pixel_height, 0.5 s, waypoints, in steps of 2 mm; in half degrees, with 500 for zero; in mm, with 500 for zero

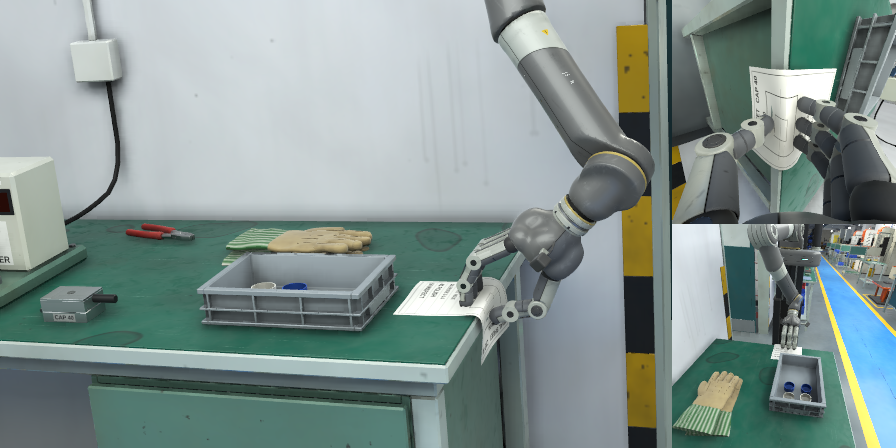R 173 597 1596, -66 71 25, -66 -71 25, 29, tips 0 -26 175, 30 25 178, 0 26 179, -30 25 178. Camera 1418, -3 27 96, 100 10 0

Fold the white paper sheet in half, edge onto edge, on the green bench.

R489298412500500500484t500510497i500494499m500494498r500494499
